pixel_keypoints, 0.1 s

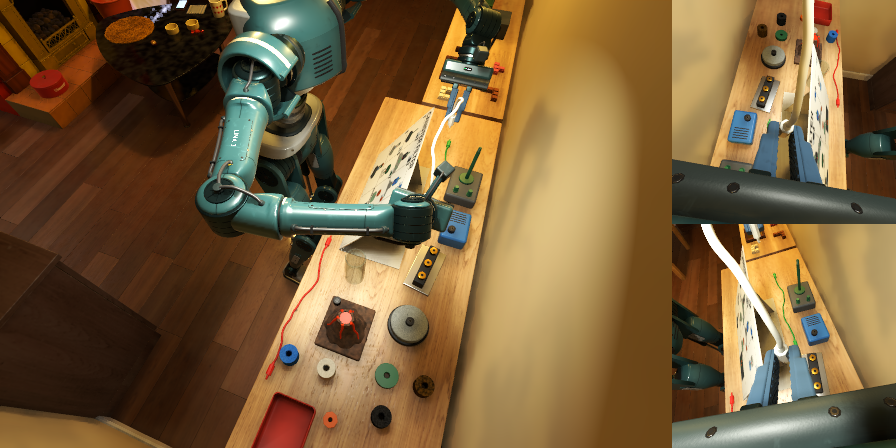R 187 -48 756, 33 -21 92, 91 34 -25, 13. L 288 -265 891, -23 92 31, -91 -32 26, 13. Base. Camera 996, -1 -53 -85

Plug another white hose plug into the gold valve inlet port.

R581479500583462498592466502 L632262500609336499620340501 B506501500
